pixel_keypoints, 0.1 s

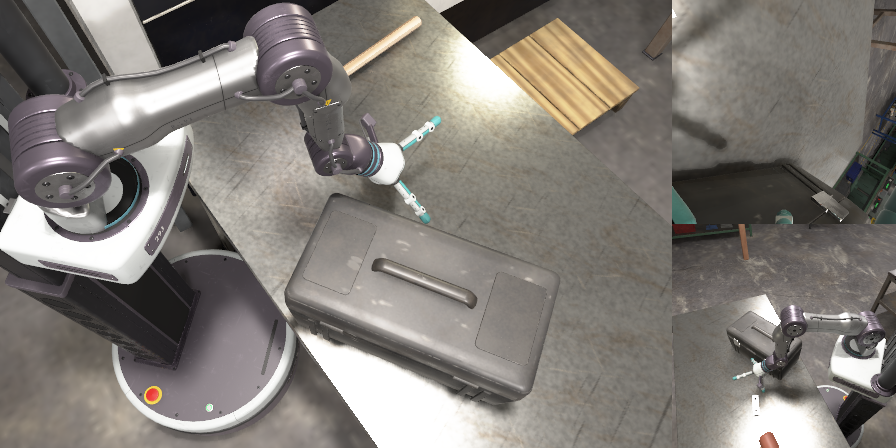R 145 -97 1014, 68 8 73, 72 7 -69, 119, tips 0 -101 99, 87 50 100, -87 50 100. Camera 1767, -1 -41 -91

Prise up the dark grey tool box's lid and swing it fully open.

R535411497545428497608432498t500499500i501501498m499501498
